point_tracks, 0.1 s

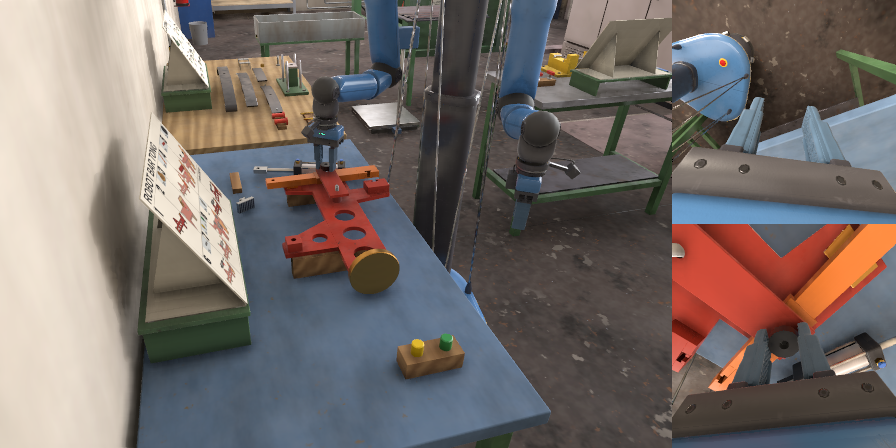R -30 -174 1474, 0 85 53, -93 -20 32, 33. L 434 -14 1179, 0 84 54, -34 50 -79, 46. Base. Camera 765, 0 -84 -54
0: (324.6, 125.6, 1.411)
1: (333.1, 165.7, 1.466)
2: (316.7, 162.7, 1.483)
10: (529.2, 171.4, 1.115)
11: (517.8, 224.1, 1.153)
12: (519.1, 210.3, 1.205)
base: (0.000, 0.000, 0.000)

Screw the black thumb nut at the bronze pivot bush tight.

0: (324.5, 125.6, 1.412)
1: (335.4, 166.1, 1.464)
2: (314.5, 162.1, 1.487)
10: (529.1, 171.3, 1.115)
11: (517.7, 223.9, 1.153)
12: (519.1, 210.2, 1.205)
